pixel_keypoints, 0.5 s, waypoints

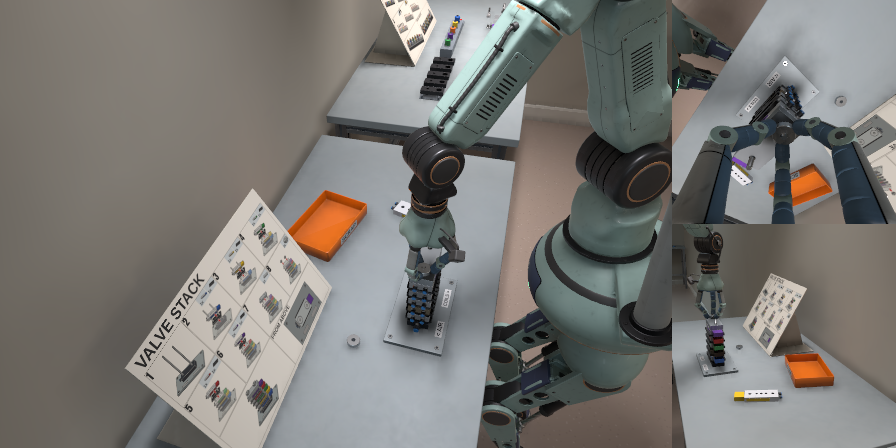R 164 81 931, 7 73 68, -99 -2 12, 21, tips 0 -18 146, 16 10 146, -17 8 146. Base. Camera 887, -6 -73 -68

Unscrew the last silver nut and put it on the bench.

R590492500588555511583570488t500513494i483489490m518492491 B500500500
